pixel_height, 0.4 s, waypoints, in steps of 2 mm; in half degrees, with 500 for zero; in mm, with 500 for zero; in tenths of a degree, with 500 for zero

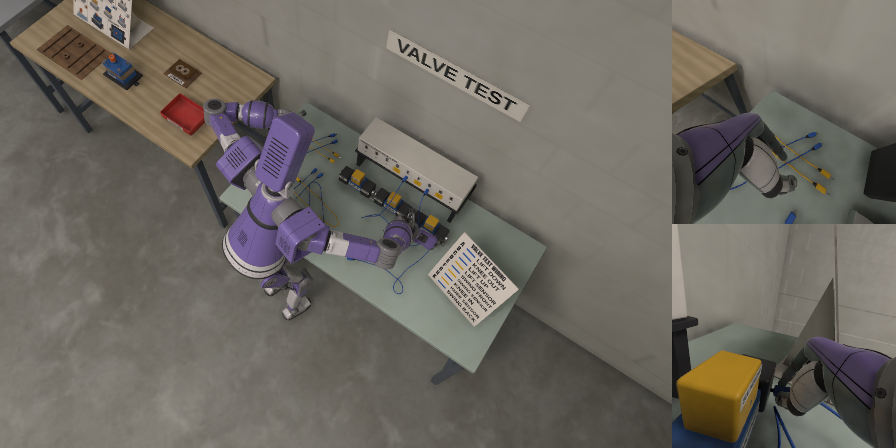R 494 2131 870, 45 88 17, 73 -25 -64, 0, tips 13 37 123, 17 60 126, 7 45 62, -10 43 56. L -78 2015 1360, 57 79 -24, 21 -42 -88, 13, tips 15 -27 124, 15 -67 125, 7 -43 74, -10 -40 66. Base. Camera 2198, 2 91 41, 100 -2 0

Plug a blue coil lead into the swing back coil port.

R433241031502493500503t498498500i498503500m500500500r500500500 L308133091t500500500i500500500m500499500r500500500 B500500500
